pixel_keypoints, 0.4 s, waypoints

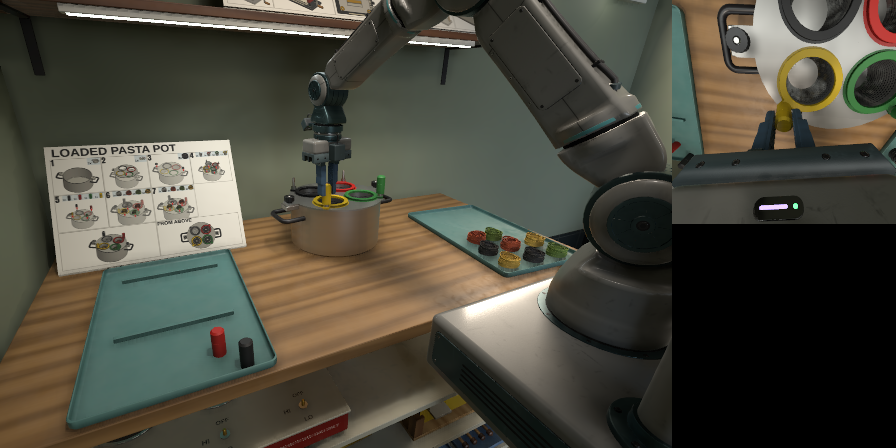R -22 -83 847, -2 93 38, 75 -23 61, 21. Base. Camera 1308, 2 -92 -38

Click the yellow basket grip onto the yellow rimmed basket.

R491368497487445505493443490 B500500500
